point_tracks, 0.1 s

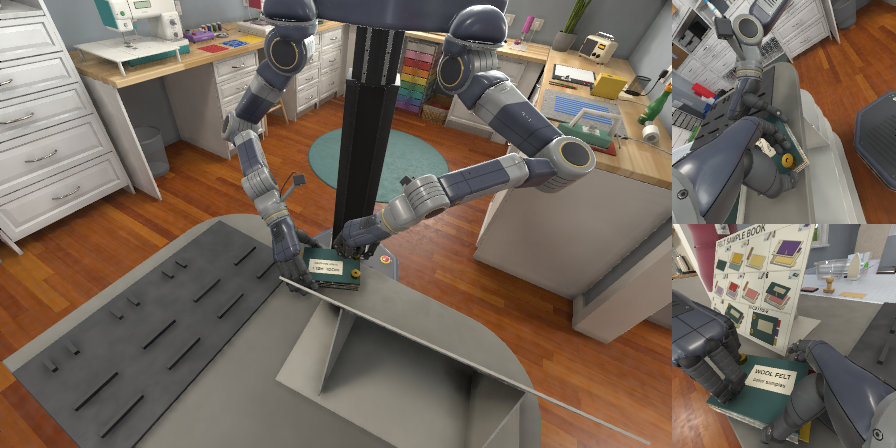R -45 99 724, 64 62 46, -6 63 -77, 96, tips 13 -15 121, 21 116 118, 2 93 125, -12 117 116, -28 114 95. L 50 71 737, -7 72 69, 98 16 -7, 34, tips 15 -23 124, 23 -71 125, 6 -71 125, -10 -40 66, -22 -39 59. Base. Camera 597, 7 -72 -69
0: (280.0, 234.3, 0.669)
1: (318.6, 247.6, 0.769)
2: (313.2, 283.6, 0.680)
3: (0.013, -0.015, 0.121)
4: (0.021, 0.116, 0.118)
5: (0.002, 0.093, 0.125)
6: (-0.012, 0.117, 0.116)
7: (-0.028, 0.114, 0.095)
10: (361.7, 215.9, 0.655)
11: (366.3, 254.0, 0.735)
12: (344.6, 250.4, 0.739)
13: (0.015, -0.023, 0.124)
14: (0.023, -0.071, 0.125)
15: (0.006, -0.071, 0.125)
16: (-0.010, -0.040, 0.066)
17: (-0.022, -0.039, 0.059)
base: (0.000, 0.000, 0.000)

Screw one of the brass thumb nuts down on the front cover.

0: (280.2, 234.4, 0.670)
1: (318.6, 248.8, 0.767)
2: (313.5, 282.5, 0.682)
3: (0.011, -0.012, 0.122)
4: (0.021, 0.116, 0.119)
5: (0.002, 0.091, 0.125)
7: (-0.028, 0.114, 0.096)
10: (361.4, 216.1, 0.655)
11: (365.9, 251.2, 0.743)
12: (344.4, 253.4, 0.733)
17: (-0.022, -0.039, 0.060)
